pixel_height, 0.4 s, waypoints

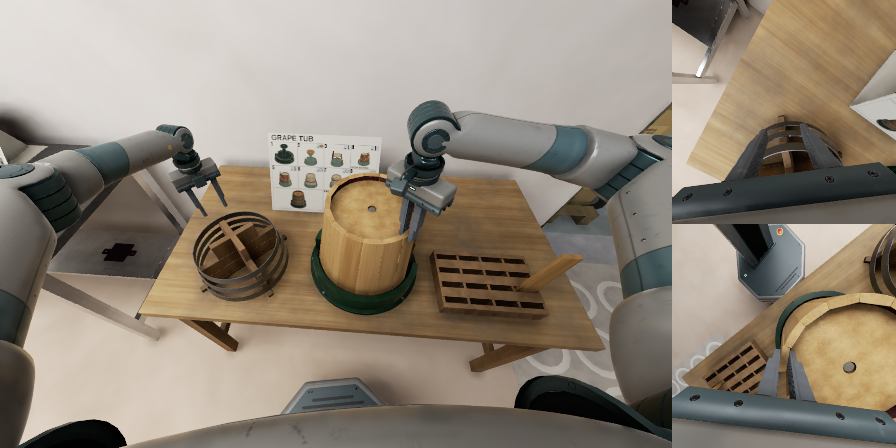R 172 483 352, 7 99 -8, -65 10 75, 14. L -419 645 579, 3 100 -4, 79 0 61, 60. Base. Head -5 52. Camera 789, 0 79 62, 100 0 0

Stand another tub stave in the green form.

R407232304500500500522 L213206144 B500501500 E501499
